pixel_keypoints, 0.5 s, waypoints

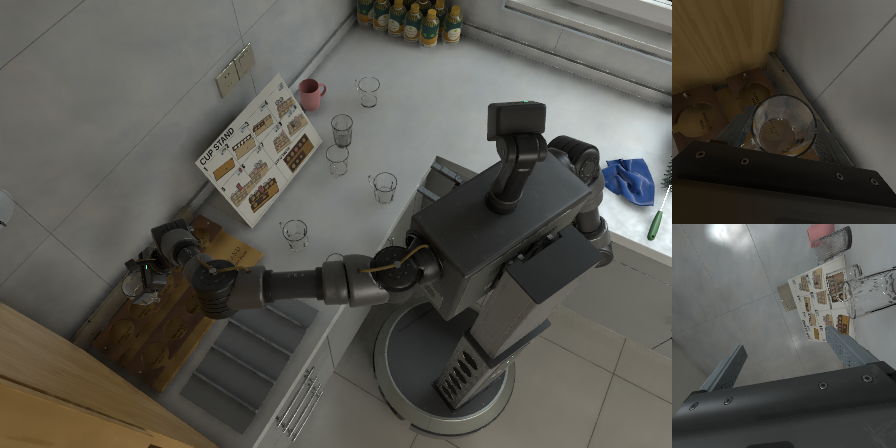R 274 -134 1520, -83 -55 13, -20 49 85, 110. L -557 174 1424, -68 54 50, -31 -83 47, 76. Base. Camera 1468, -5 -49 -87

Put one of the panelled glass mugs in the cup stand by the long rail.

R625464500 L294606484271617482274660485 B500500500
